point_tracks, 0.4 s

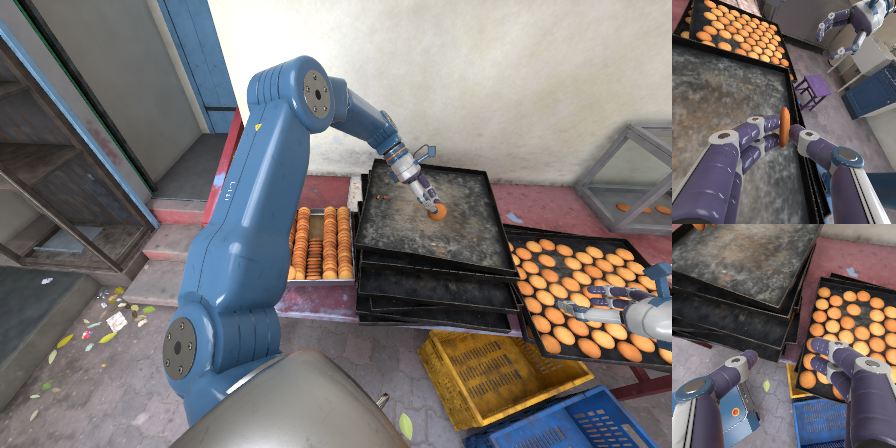R 471 147 482, -12 6 99, 98 -17 13, 58, tips 0 -38 145, 12 37 147, -12 37 147. L 246 -45 642, 59 80 7, -37 34 -86, 6, tips 0 13 146, 12 -11 147, -12 -11 147. Camera 1467, -1 -68 -73
0: (671.5, 319.3, 0.363)
1: (563.5, 303.8, 0.477)
2: (598.2, 295.4, 0.487)
3: (0.000, -0.038, 0.145)
4: (0.012, 0.037, 0.147)
5: (-0.012, 0.037, 0.147)
10: (404.6, 166.7, 0.634)
11: (431.4, 206.7, 0.631)
12: (431.8, 203.8, 0.654)
13: (0.000, 0.013, 0.146)
14: (0.012, -0.011, 0.147)
15: (-0.012, -0.011, 0.147)

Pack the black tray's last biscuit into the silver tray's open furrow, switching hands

0: (680.4, 323.9, 0.355)
1: (569.4, 308.3, 0.470)
2: (605.6, 301.5, 0.478)
3: (0.000, -0.037, 0.145)
5: (-0.012, 0.038, 0.147)
10: (376.8, 147.2, 0.630)
11: (395.0, 190.1, 0.662)
12: (399.5, 186.1, 0.670)
13: (0.000, 0.004, 0.142)
14: (0.012, -0.004, 0.144)
15: (-0.012, -0.003, 0.144)
